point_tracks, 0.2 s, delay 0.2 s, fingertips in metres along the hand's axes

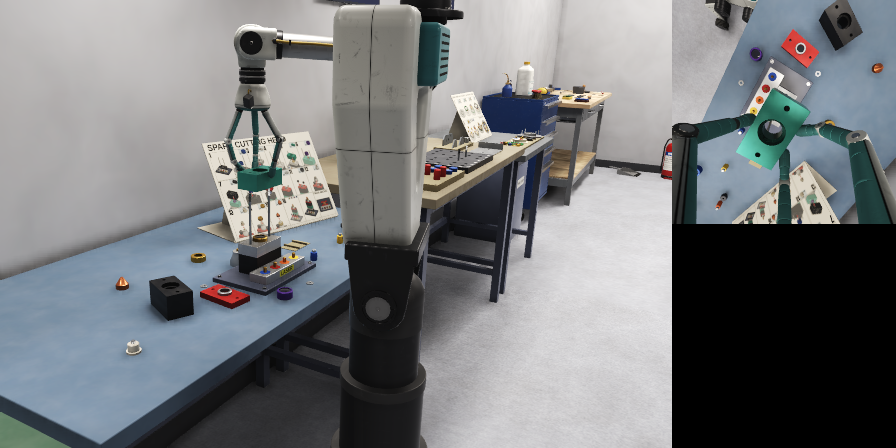R -195 -126 1406, -3 96 29, -88 -16 45, 51, tips 0 -49 199, 17 14 198, -21 13 198. Base. Camera 548, 3 -96 -29
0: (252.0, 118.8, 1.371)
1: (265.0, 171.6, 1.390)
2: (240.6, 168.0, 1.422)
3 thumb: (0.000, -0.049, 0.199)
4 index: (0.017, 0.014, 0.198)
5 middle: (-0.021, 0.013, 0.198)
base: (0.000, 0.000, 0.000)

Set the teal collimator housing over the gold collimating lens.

0: (249.9, 122.4, 1.374)
1: (261.1, 174.6, 1.396)
2: (242.0, 172.1, 1.421)
3 thumb: (0.000, -0.021, 0.195)
4 index: (0.014, -0.007, 0.193)
5 middle: (-0.019, -0.005, 0.195)
